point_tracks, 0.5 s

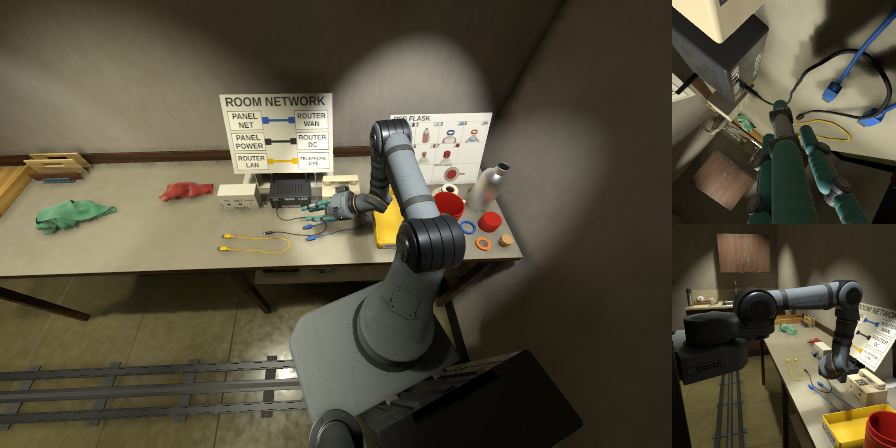R -107 -45 999, -83 11 55, 51 57 64, 34. Base. Camera 895, 0 -55 -84
0: (332.8, 207.0, 0.933)
1: (303.5, 207.3, 0.982)
2: (311.5, 215.6, 1.017)
base: (0.000, 0.000, 0.000)

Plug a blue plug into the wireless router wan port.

0: (344.8, 200.4, 0.963)
1: (314.8, 209.8, 0.990)
2: (322.7, 215.8, 1.030)
